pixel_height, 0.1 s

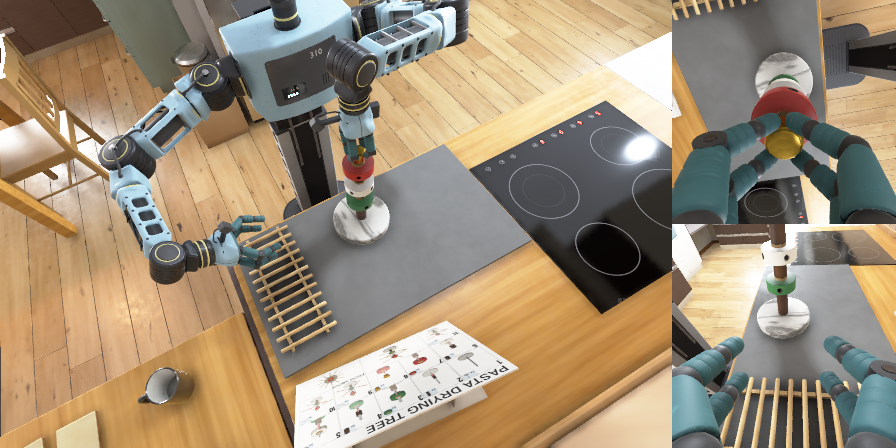R -237 719 361, 73 50 47, 52 4 -85, 68, tips 19 -42 131, 19 42 131, -19 42 131, -19 -42 131. L -8 602 510, 0 100 0, -28 0 96, 3, tips 20 8 128, 19 -11 129, -19 -13 130, -19 14 130. Base. Camera 939, -8 88 47, 100 9 0

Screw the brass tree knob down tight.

R265237220500500500501t500500500i500500500m500500500r500500500 L356150336500570500497t499493497i500514493m500517492r500480491 B500500500
